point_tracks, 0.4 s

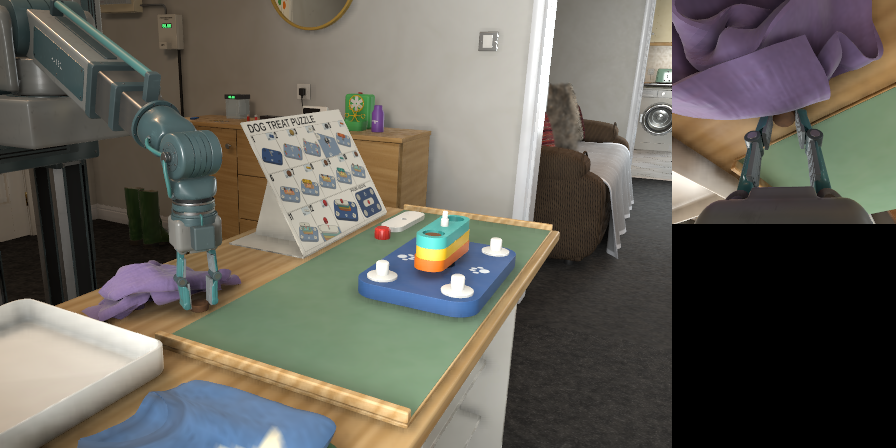R -219 115 935, -1 96 27, 86 -13 50, 30. Camera 389, 1 -96 -27
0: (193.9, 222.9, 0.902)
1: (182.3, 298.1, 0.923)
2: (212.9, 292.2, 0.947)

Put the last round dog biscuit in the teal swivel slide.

0: (196.7, 216.3, 0.902)
1: (186.2, 291.5, 0.923)
2: (214.7, 286.2, 0.945)
